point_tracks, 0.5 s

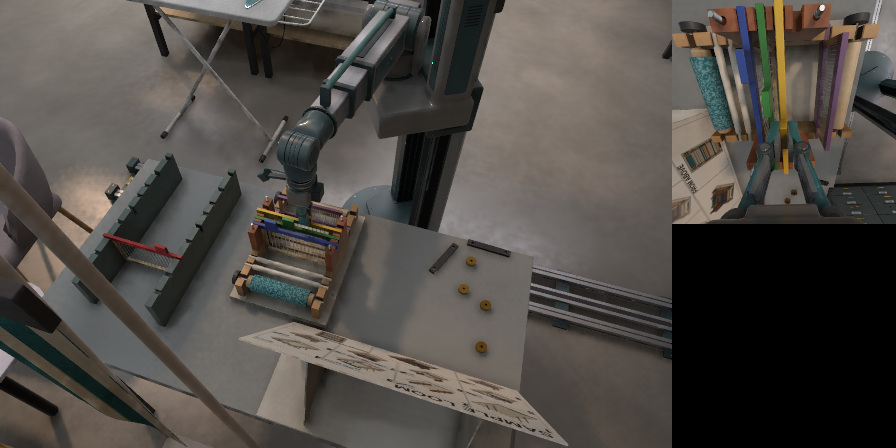R -75 -16 1165, 1 59 81, 31 -77 56, 7. Base. Camera 1109, -1 -59 -81
0: (301.0, 184.0, 1.068)
1: (302.3, 220.5, 1.158)
2: (306.2, 212.1, 1.172)
base: (0.000, 0.000, 0.000)

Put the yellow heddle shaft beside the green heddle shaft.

0: (301.3, 186.3, 1.074)
1: (303.0, 221.4, 1.166)
2: (305.8, 215.1, 1.177)
